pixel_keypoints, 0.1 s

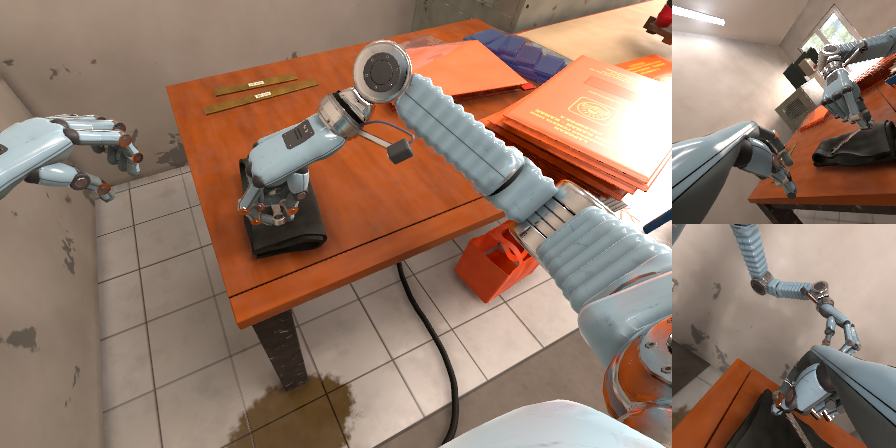R -89 -14 508, 0 62 79, -94 26 -21, 0, tips 18 74 127, 17 102 127, 6 62 80, -10 65 58, -22 62 51. L -304 -62 462, 17 35 92, -47 85 -24, 29, tips 16 -66 127, 25 -112 128, 6 -112 127, -11 -113 122, -27 -115 106. Camera 476, 0 -62 -79

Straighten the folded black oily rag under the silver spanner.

R430404540448489533435494533t499520492i505475492m501500494r500500500l501499500 L191351500269452501289412499t501501500i500499500m500500500r500500500l500500500
